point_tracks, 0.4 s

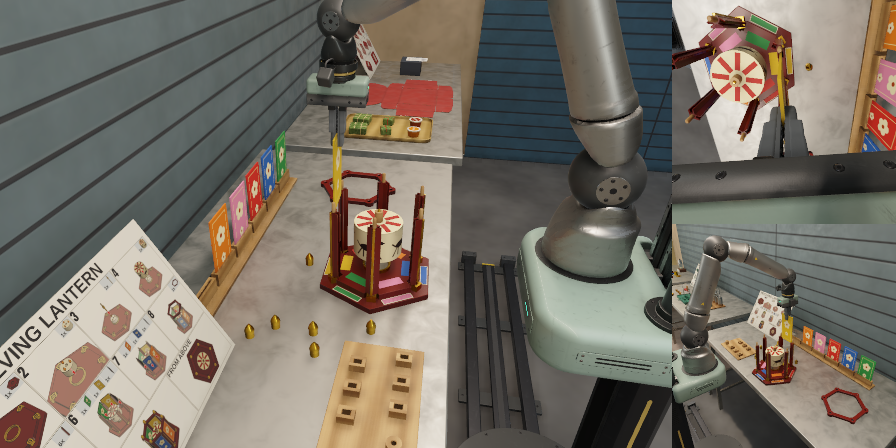R 3 -166 994, -1 85 52, -99 -10 14, 2. Base. Camera 1514, 0 -86 -52
0: (337.2, 76.8, 0.931)
1: (341.9, 138.6, 0.993)
2: (331.0, 137.8, 0.996)
base: (0.000, 0.000, 0.000)

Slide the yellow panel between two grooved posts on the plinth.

0: (337.6, 99.8, 0.954)
1: (341.7, 158.8, 1.016)
2: (331.8, 158.0, 1.019)
